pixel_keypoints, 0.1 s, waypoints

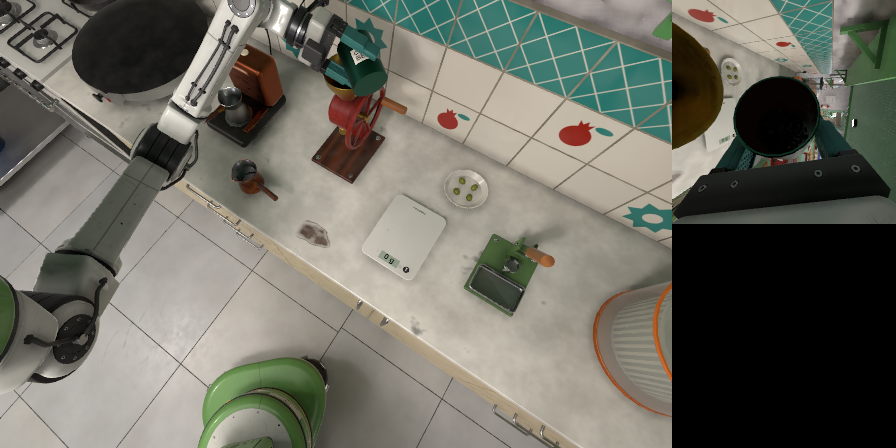R 53 -310 637, 88 44 20, 35 -30 -89, 72. Camera 1810, -4 -34 -94

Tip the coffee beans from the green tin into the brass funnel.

R471221529518288493532239521
